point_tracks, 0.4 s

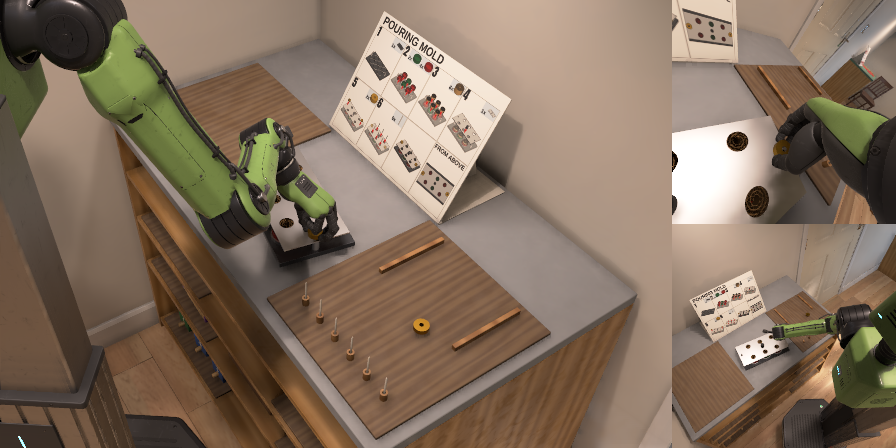R -41 11 1511, -2 71 70, 89 34 -31, 21, tips 16 28 124, 24 63 125, 6 66 125, -10 40 59. Base. Camera 1120, 1 -72 -69
0: (314.9, 183.6, 1.427)
1: (305.5, 225.2, 1.518)
2: (323.7, 232.3, 1.505)
3: (0.016, 0.028, 0.124)
4: (0.024, 0.063, 0.125)
5: (0.006, 0.066, 0.125)
6: (-0.010, 0.040, 0.059)
base: (0.000, 0.000, 0.000)

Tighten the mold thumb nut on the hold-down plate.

0: (314.4, 183.8, 1.427)
1: (304.0, 224.9, 1.519)
2: (325.0, 233.5, 1.502)
3: (0.015, 0.023, 0.125)
4: (0.025, 0.066, 0.125)
5: (0.007, 0.070, 0.125)
6: (-0.010, 0.040, 0.060)
